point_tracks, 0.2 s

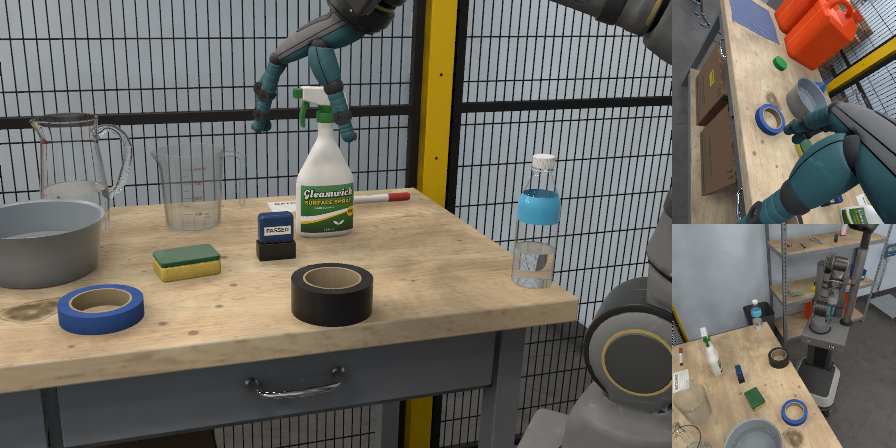R -32 -95 718, -2 95 31, -88 -16 45, 81, tips 13 -10 103, 18 89 104, 3 90 105. Camera 436, 1 -95 -31
0: (302.3, -2.9, 0.681)
1: (347.7, 131.0, 0.695)
2: (259.3, 120.6, 0.741)
3: (0.013, -0.010, 0.103)
4: (0.018, 0.089, 0.104)
5: (0.003, 0.090, 0.105)

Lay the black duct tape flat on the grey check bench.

0: (302.4, -1.6, 0.682)
1: (347.7, 132.0, 0.697)
2: (259.5, 121.5, 0.742)
3: (0.013, -0.007, 0.104)
4: (0.018, 0.087, 0.105)
5: (0.003, 0.089, 0.105)
